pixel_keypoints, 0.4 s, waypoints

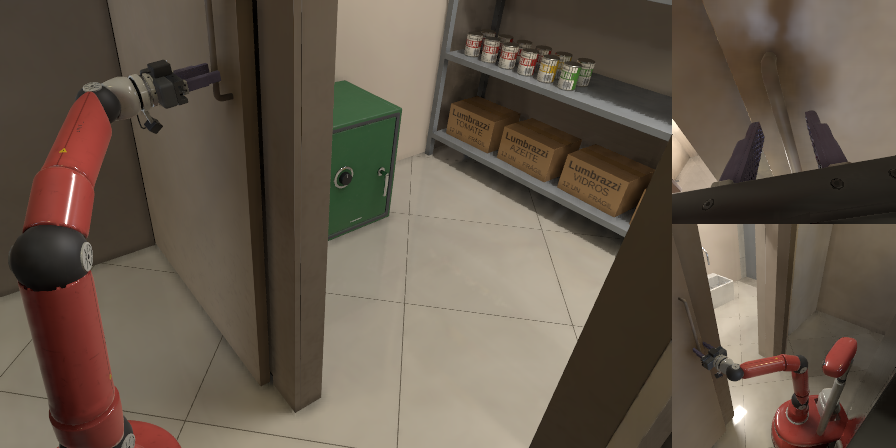R -261 -309 1043, 80 -40 45, -60 -48 64, 45. Camera 1363, 4 -82 -57

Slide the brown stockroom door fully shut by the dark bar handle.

R328293511390276510376262510
